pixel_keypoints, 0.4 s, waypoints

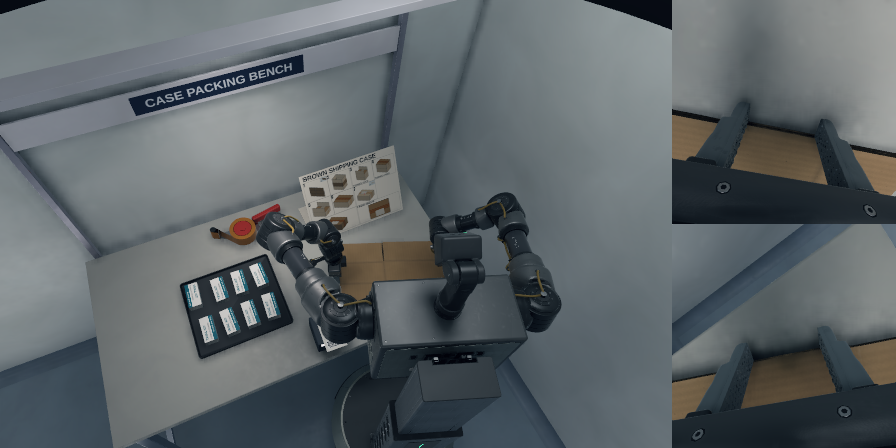R 462 185 1837, 33 52 79, 3 83 -55, 60. L 5 197 1833, 11 55 83, -3 -83 55, 60. Base. Camera 1649, 2 -55 -83

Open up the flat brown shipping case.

R608545495611552496614578496 L498546489502555490502581490 B500500500
